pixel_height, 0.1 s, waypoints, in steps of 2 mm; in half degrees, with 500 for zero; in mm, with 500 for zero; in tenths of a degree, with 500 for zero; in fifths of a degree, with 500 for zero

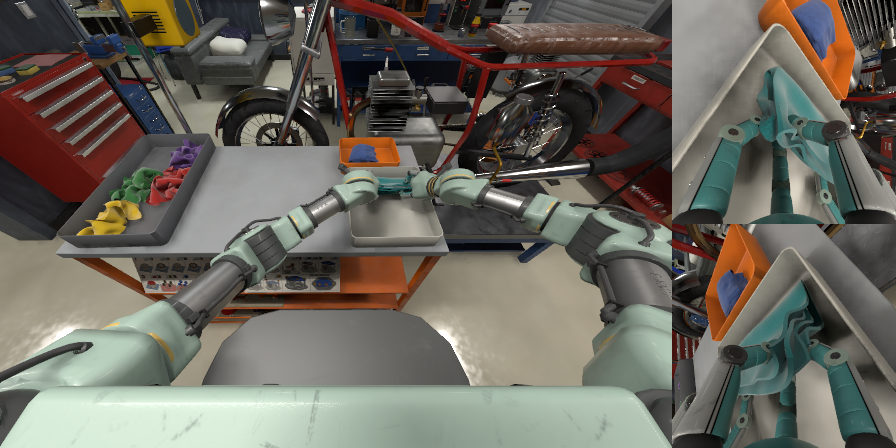R 248 545 592, -25 64 72, 21 77 -61, 13, tips 0 -9 145, 10 15 148, -10 14 148. L 110 545 590, 22 64 73, 19 -77 61, 13, tips 0 10 145, 10 -15 148, -10 -13 148. Base. Head 0 52. Camera 1490, 0 79 61, 100 0 0

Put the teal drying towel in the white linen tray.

R405185472500500500487t500519488i500491499m500492499 L366186472499500500487t500482489i500509499m500507499 B500499500 E500500
